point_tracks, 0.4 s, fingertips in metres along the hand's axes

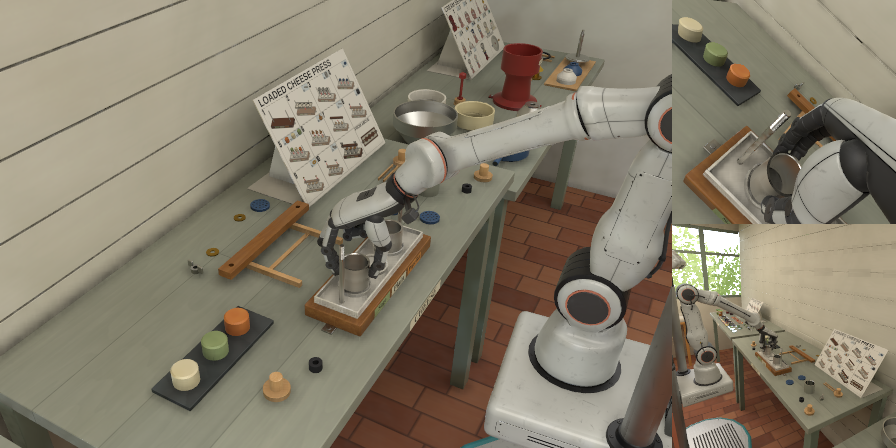R 39 86 1373, -1 83 56, -96 -17 23, 51, tips 21 29 176, 34 101 178, 9 101 178, -15 61 80, -31 60 72. Camera 1772, 0 -83 -56
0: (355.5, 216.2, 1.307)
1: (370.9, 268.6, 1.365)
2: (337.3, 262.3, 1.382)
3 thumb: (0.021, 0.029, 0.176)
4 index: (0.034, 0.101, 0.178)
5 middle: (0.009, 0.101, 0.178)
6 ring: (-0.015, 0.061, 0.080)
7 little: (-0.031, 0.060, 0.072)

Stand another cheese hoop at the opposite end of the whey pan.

0: (355.7, 220.1, 1.312)
1: (367.2, 271.5, 1.373)
2: (340.5, 266.4, 1.386)
3 thumb: (0.023, 0.053, 0.171)
4 index: (0.032, 0.090, 0.176)
5 middle: (0.009, 0.090, 0.174)
6 ring: (-0.015, 0.061, 0.079)
